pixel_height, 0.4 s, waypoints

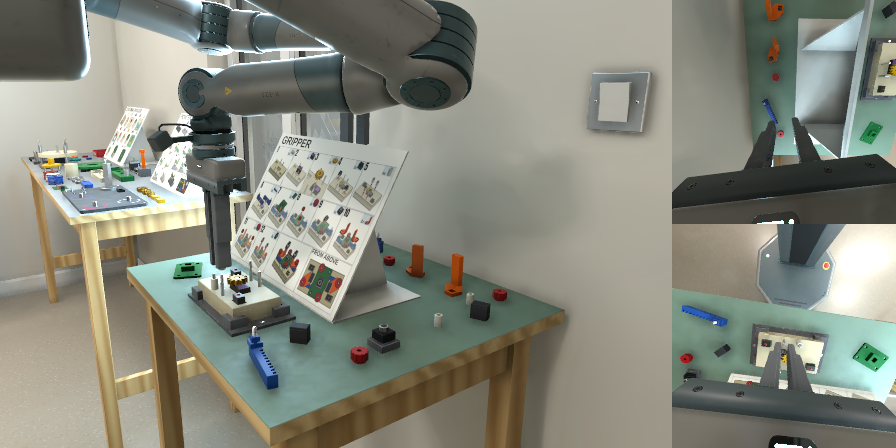R -187 268 801, 0 100 0, -57 0 82, 11. L 39 152 1115, -1 100 -1, -73 -1 -69, 30. Base. Camera 367, 0 25 97, 100 0 0

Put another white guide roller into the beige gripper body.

R220258098500500500496 L368221067501473499500 B500500500
